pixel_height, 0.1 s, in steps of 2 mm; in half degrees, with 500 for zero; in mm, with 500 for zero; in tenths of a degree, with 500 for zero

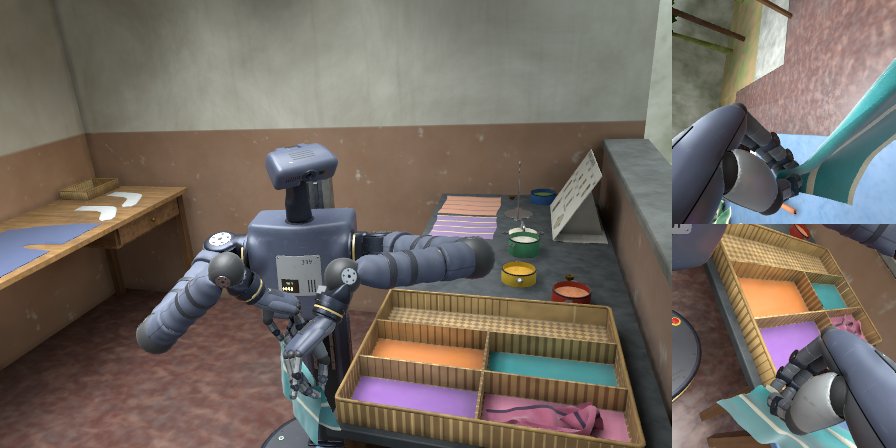R -166 638 1043, 1 100 1, 93 -1 36, 0, tips 17 36 123, 20 52 124, 5 46 125, -12 47 122, -28 90 109. L -99 636 836, 14 91 -40, 93 1 36, 0, tips 16 -31 123, 20 -45 124, 5 -45 124, -12 -47 121, -28 -90 109. Base. Camera 1630, -3 34 94, 100 8 0

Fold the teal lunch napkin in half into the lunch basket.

R285334496500499500501t499508497i501497498m500496498l500500500 L312391497500500500500t501490497i500506497m500501499r500500500l500500500 B500500527
